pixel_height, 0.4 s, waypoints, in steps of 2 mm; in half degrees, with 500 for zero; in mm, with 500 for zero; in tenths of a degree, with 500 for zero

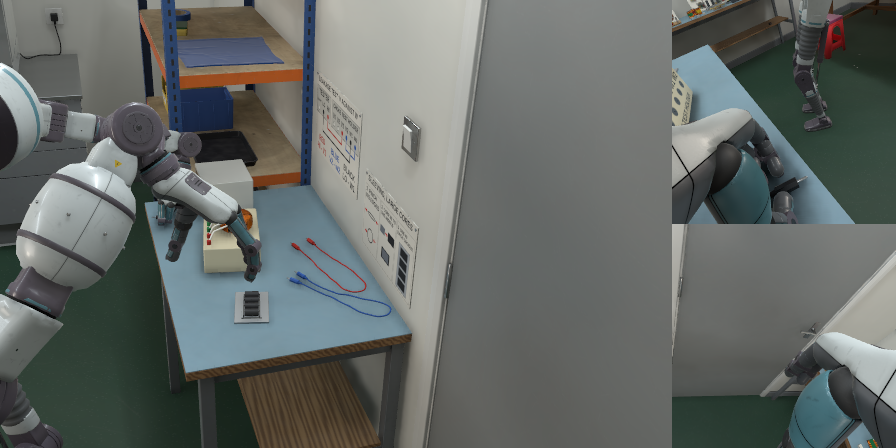R -180 671 1086, 0 100 0, 97 0 -24, 119, tips 21 -14 152, 30 130 154, 6 130 154. L -506 1175 2132, -25 96 11, -7 -13 99, 10, tips 24 -36 133, 27 -79 133, 9 -54 93. Base. Camera 1974, 2 48 88, 100 -4 0

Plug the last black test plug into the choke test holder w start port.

R212258652500500500500t500500500m500500500 L162219398501499500494t500496501i500503502m500500499 B500500500
